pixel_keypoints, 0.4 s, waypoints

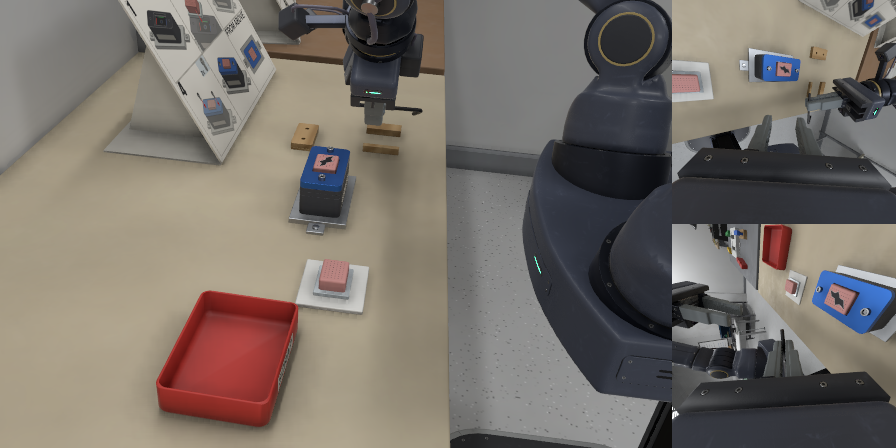R 57 -164 935, 10 89 -45, -26 46 85, 4. L 47 -146 811, 2 36 93, 13 -93 36, 34. Base. Camera 521, 6 -84 -54

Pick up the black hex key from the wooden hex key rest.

R538225479536308465534324461 L555233530553284526549333536 B500500500
